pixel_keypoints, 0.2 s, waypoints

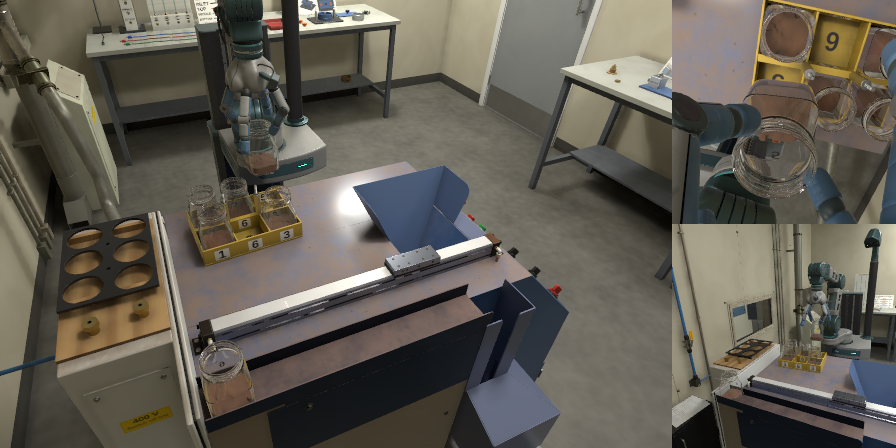R -180 -220 991, -1 79 62, -99 -8 9, 53, tips 0 -36 157, 97 0 156, 0 36 157, -97 0 156. Base. Camera 696, 1 -79 -62

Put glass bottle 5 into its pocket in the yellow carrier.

R415278503433357503409354502t500512497i500500500m500482493r500500500
